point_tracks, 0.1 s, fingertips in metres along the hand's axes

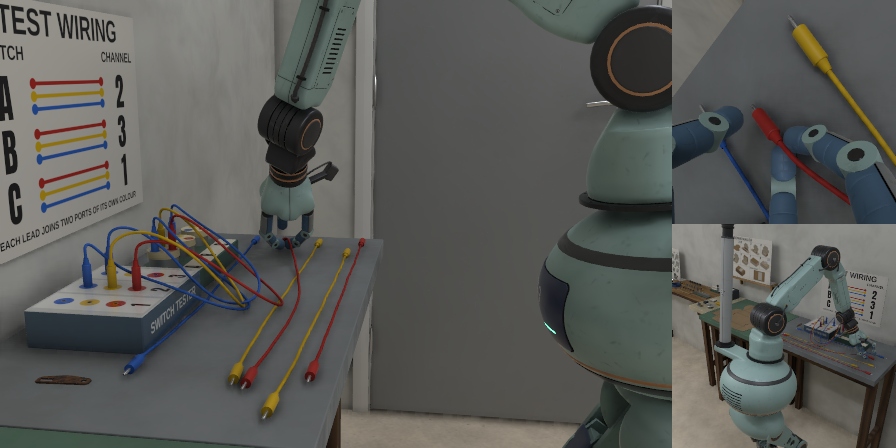R -89 27 1196, -9 69 71, 15 72 -68, 22, tips 0 -40 147, 7 4 147, -7 4 147. Base. Camera 308, 0 -98 -22
0: (286.3, 188.1, 1.110)
1: (282.6, 229.9, 1.210)
2: (284.9, 247.6, 1.182)
3 thumb: (0.000, -0.040, 0.147)
4 index: (0.007, 0.004, 0.147)
5 middle: (-0.007, 0.004, 0.147)
base: (0.000, 0.000, 0.000)

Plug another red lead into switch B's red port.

0: (287.9, 201.8, 1.092)
1: (281.9, 227.2, 1.206)
2: (283.8, 247.8, 1.186)
3 thumb: (0.000, -0.039, 0.146)
4 index: (0.007, 0.003, 0.147)
